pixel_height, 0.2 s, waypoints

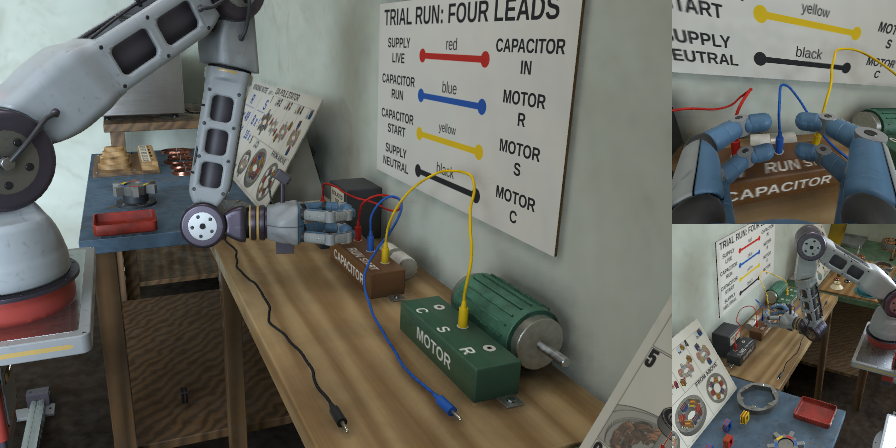R 31 304 1009, 99 2 10, 10 -12 -99, 22, tips 19 -19 130, 18 19 131, -18 19 131, -18 -19 130. Base. Camera 404, 0 29 96, 100 0 0

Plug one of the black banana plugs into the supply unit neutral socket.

R339208123495528505501i500500500m500500500r500500500 B500500500
